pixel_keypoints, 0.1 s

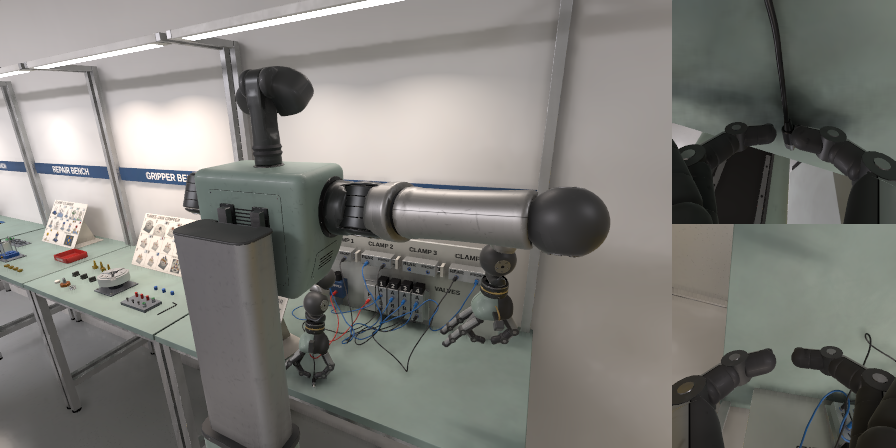R 375 293 901, 6 92 38, -99 0 16, 12, tips 0 -16 129, 23 102 129, 0 14 131, -23 103 129. L -71 471 1112, -5 100 6, 99 5 -14, 11, tips 0 15 128, 23 -103 129, 0 -14 130, -23 -103 129. Base. Camera 793, -5 -95 -31

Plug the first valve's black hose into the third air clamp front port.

R654614500654676501645675499t500500500i500500501m500500500r500500500 L478674502480733503473731502t500500500i500500500m500500500r500500500 B500500500
